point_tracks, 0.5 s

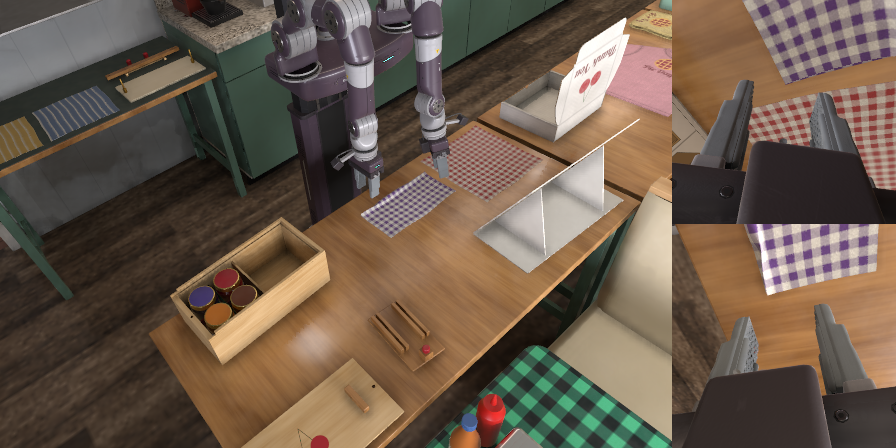R 92 -104 1448, 10 70 71, 63 51 -59, 46. L 315 -167 1504, 27 73 63, -12 -63 77, 46. Base. Camera 1092, -10 -69 -71
0: (364.2, 153.9, 1.363)
1: (359.2, 181.6, 1.468)
2: (374.5, 192.3, 1.429)
10: (434.1, 133.7, 1.428)
11: (436.9, 161.4, 1.530)
12: (443.1, 173.3, 1.479)
base: (0.000, 0.000, 0.000)

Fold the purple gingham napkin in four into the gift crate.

0: (364.2, 153.9, 1.363)
1: (359.1, 181.6, 1.468)
2: (374.4, 192.3, 1.429)
10: (432.1, 148.0, 1.406)
11: (439.9, 172.8, 1.507)
12: (435.3, 187.7, 1.466)
